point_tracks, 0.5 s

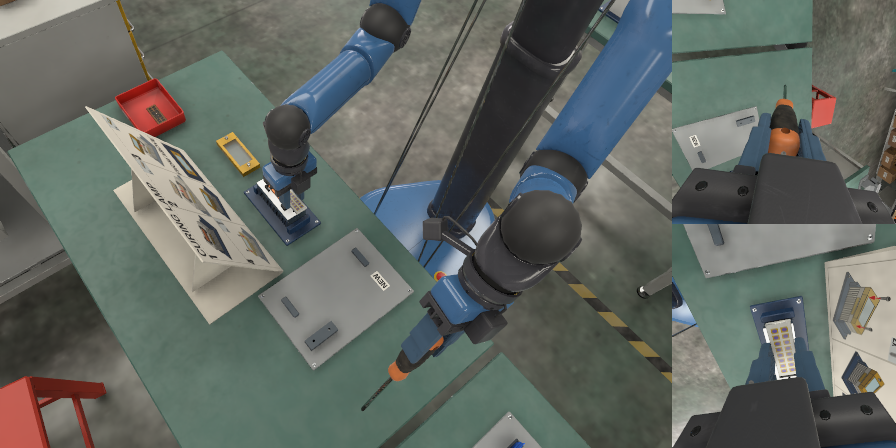R -93 -57 1010, -5 47 88, -78 53 -33, 25. L 114 157 623, -42 69 59, -80 3 -60, 31. Base. Camera 1824, 5 -48 -88
0: (288.7, 162.2, 0.905)
1: (299.4, 190.3, 1.018)
2: (281.8, 201.3, 1.003)
10: (478.8, 287.9, 0.552)
11: (409.4, 348.6, 0.607)
12: (436.5, 341.3, 0.638)
base: (0.000, 0.000, 0.000)

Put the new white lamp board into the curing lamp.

0: (276.6, 153.8, 0.962)
1: (287.6, 181.4, 1.075)
2: (271.6, 191.1, 1.061)
10: (479.0, 287.7, 0.552)
11: (418.0, 346.2, 0.616)
12: (428.9, 343.3, 0.628)
